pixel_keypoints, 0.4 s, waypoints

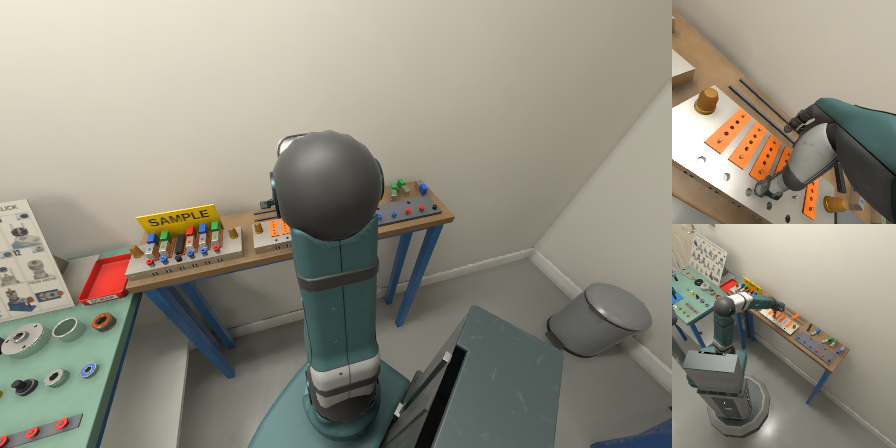R -128 -24 795, 1 72 69, -27 -67 70, 55, tips 15 -1 124, 15 95 125, 6 44 74. Base. Head -53 44. Camera 600, 0 -72 -69

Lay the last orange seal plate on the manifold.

R453435497460494501456474494t501501500i500499500m500500500 B500500500
